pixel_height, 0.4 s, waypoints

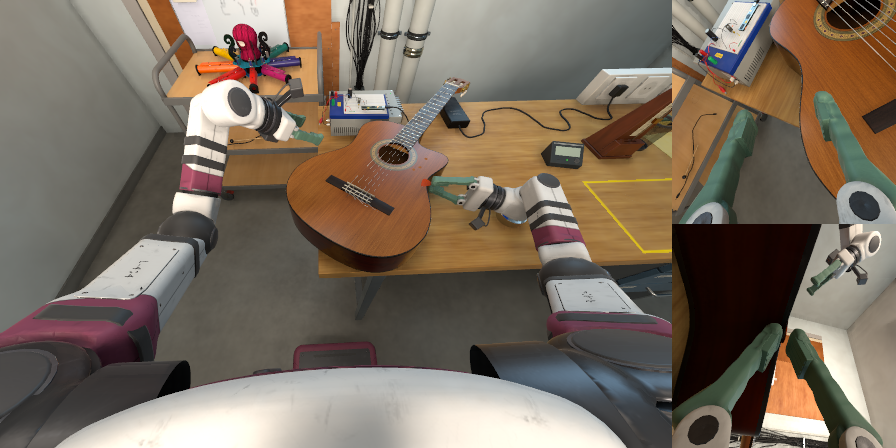R 262 445 404, -95 0 31, 0 -100 0, 7. L -71 347 500, 54 62 57, 62 16 -77, 60. Camera 540, 0 84 54, 100 0 0

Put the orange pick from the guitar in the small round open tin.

R433183095500500500501 L307129192
